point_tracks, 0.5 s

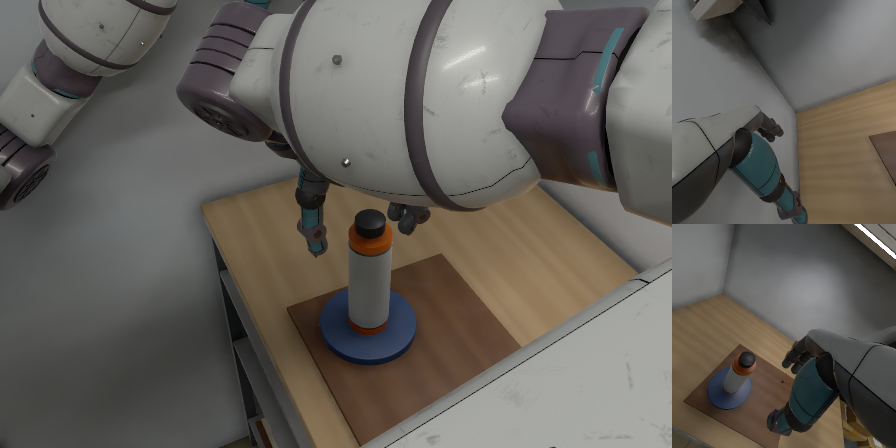R 26 1 707, 2 75 66, 89 -31 33, 80, tips 21 8 153, 30 108 154, 6 108 155. L -80 -267 956, 2 75 66, -71 47 -52, 119, tips 21 13 152, 30 -130 154, 6 -130 154. Camera 767, -2 -75 -66
0: (359.6, 130.9, 0.628)
1: (317.3, 238.7, 0.691)
2: (398.6, 210.5, 0.724)
3: (0.021, 0.008, 0.153)
4: (0.030, 0.108, 0.154)
5: (0.006, 0.108, 0.155)
10: (274.1, -42.2, 0.877)
11: (243.6, 57.5, 0.919)
12: (315.0, 26.4, 0.992)
13: (0.021, 0.013, 0.152)
14: (0.030, -0.130, 0.154)
15: (0.006, -0.130, 0.154)

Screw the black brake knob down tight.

done
